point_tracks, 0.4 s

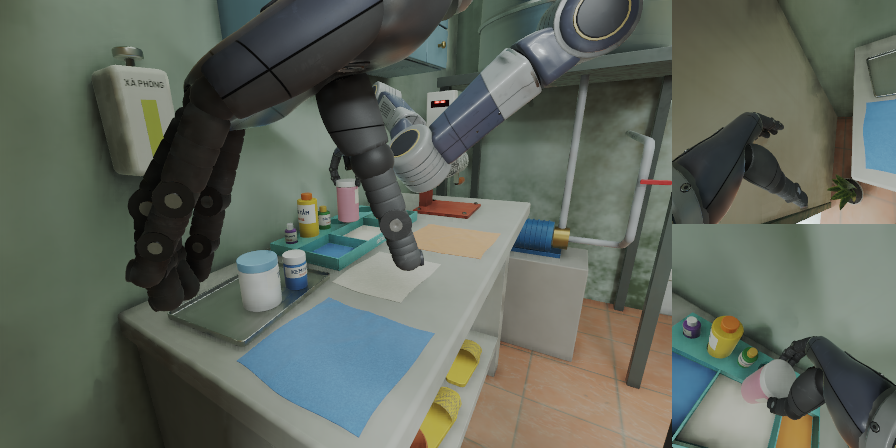R 33 -122 919, 5 96 28, -77 -14 63, 53, tips 15 12 124, 24 81 125, 6 80 125, -10 42 56, -22 42 51. L -20 18 177, 6 96 29, 100 -7 4, 96, tips 15 12 123, 21 -106 124, 4 -106 125, -13 -107 122, -28 -104 102. Base. Camera 312, -5 -96 -29
0: (344.6, 136.3, 0.886)
1: (357.0, 180.7, 0.896)
2: (336.6, 179.4, 0.942)
3: (0.015, 0.012, 0.124)
4: (0.024, 0.081, 0.125)
5: (0.006, 0.080, 0.125)
6: (-0.010, 0.042, 0.056)
7: (-0.022, 0.042, 0.051)
10: (274.8, 3.9, 0.142)
11: (403.9, 248.8, 0.179)
12: (191.3, 265.0, 0.174)
13: (0.015, 0.012, 0.123)
14: (0.021, -0.106, 0.124)
15: (0.004, -0.106, 0.125)
16: (-0.013, -0.107, 0.122)
17: (-0.028, -0.104, 0.102)
base: (0.000, 0.000, 0.000)

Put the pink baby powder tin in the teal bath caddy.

0: (335.4, 138.1, 0.930)
1: (344.7, 180.4, 0.945)
2: (330.5, 178.9, 0.985)
3: (0.017, 0.036, 0.120)
4: (0.023, 0.067, 0.123)
5: (0.006, 0.069, 0.122)
6: (-0.010, 0.043, 0.056)
7: (-0.021, 0.042, 0.051)
10: (274.9, 3.7, 0.142)
11: (403.7, 248.2, 0.180)
12: (191.5, 264.3, 0.175)
